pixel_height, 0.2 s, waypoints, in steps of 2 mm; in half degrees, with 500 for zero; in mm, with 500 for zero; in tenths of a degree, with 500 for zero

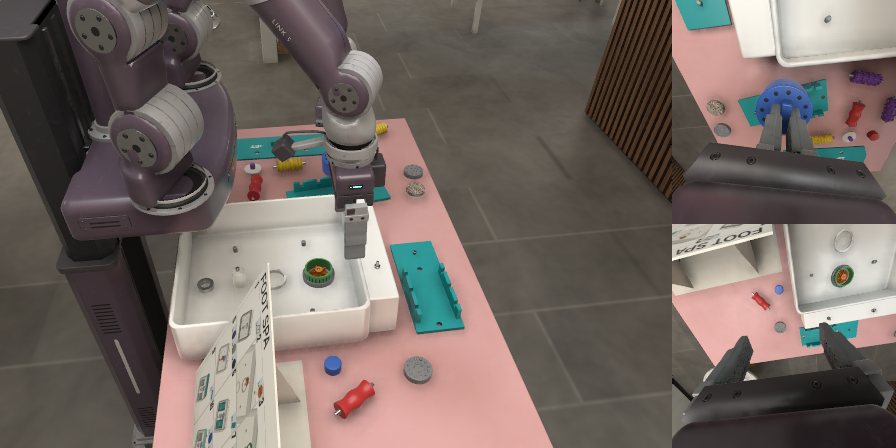R 20 524 596, 1 100 0, -13 0 99, 94. L 8 675 1022, 0 100 1, -99 0 15, 13. Base. Camera 1637, 0 66 75, 100 0 0

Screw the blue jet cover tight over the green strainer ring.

R348225557500500499500 L332160480499484500487 B501500500
